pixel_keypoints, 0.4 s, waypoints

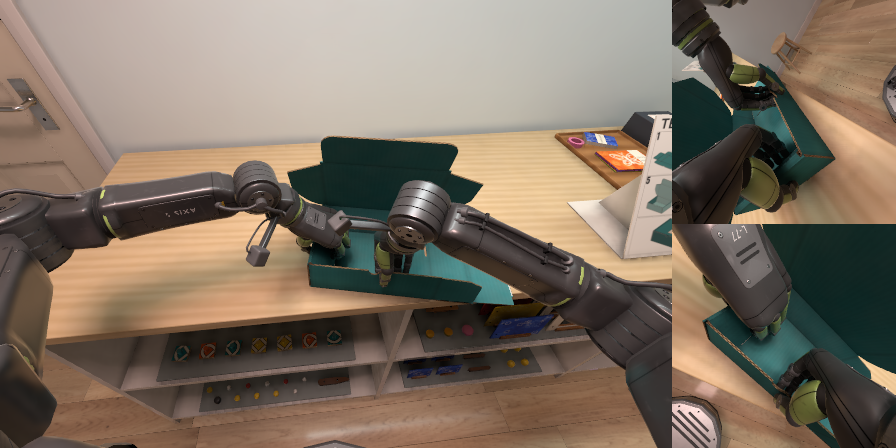R 91 104 565, 0 87 49, 0 -49 87, 0, tips 16 40 122, 21 54 124, 4 53 124, -12 50 121, -27 53 110. L -30 58 621, -6 45 89, -99 -12 -1, 33, tips 15 -24 123, 21 -73 125, 4 -71 125, -12 -70 121, -28 -73 109. Base. Head 12 46. Camera 1382, 0 -69 -72

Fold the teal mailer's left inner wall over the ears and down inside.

R552500505547586503546575503t502525488i499486494m500495498r500497499l500501500 L487502500477538500493540499t501492499i500504500m500504499r500504500l500504500 B500500500 E500500
